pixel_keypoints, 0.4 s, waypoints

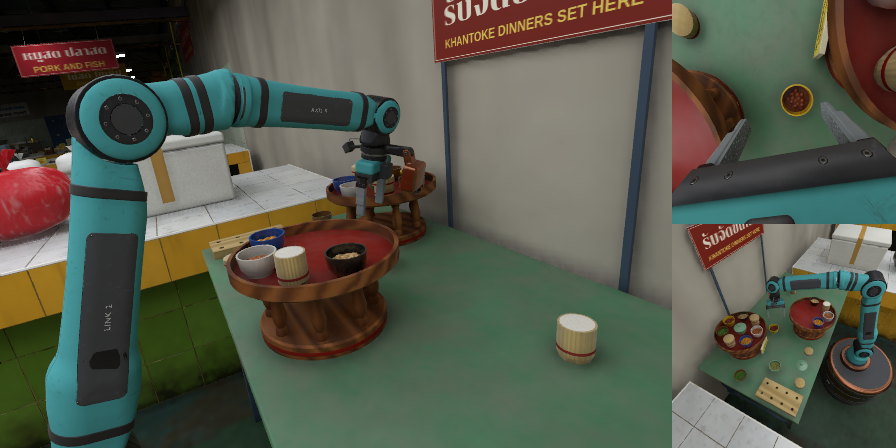R 88 -50 1024, -4 92 40, 50 -33 80, 98. Base. Camera 465, -13 -94 -31

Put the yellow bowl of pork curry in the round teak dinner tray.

R549460546535535548553511543 B500500500
